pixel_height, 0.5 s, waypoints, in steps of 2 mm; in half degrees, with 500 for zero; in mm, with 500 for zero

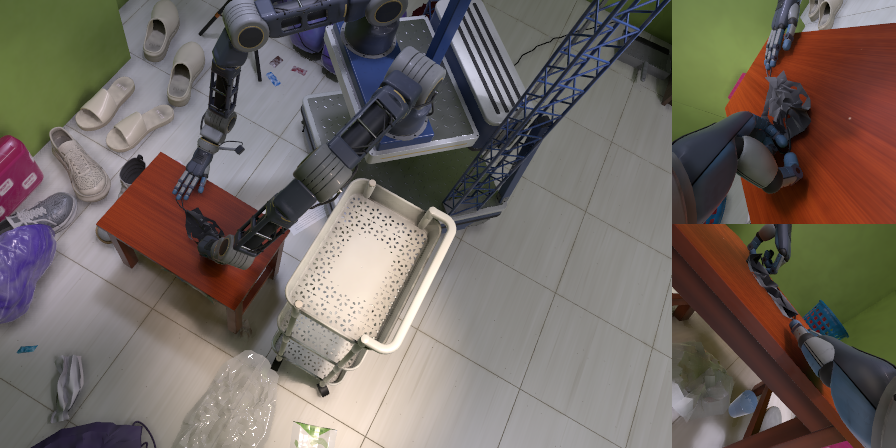R -175 1529 794, -12 95 -29, -45 -31 -84, 25, tips 46 87 62, 23 121 81, 4 129 86, -15 122 82. L -102 1491 559, 7 100 -5, 81 -8 -59, 6, tips 15 -26 90, 15 -51 91, 5 -37 62, -8 -34 55. Camera 1842, 14 90 41, 99 -16 0

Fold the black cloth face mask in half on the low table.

R198185153504500497485t500500500i500500500m499485513r500499501 L214255173500500500501t500500501i499497501m500500501r500500501
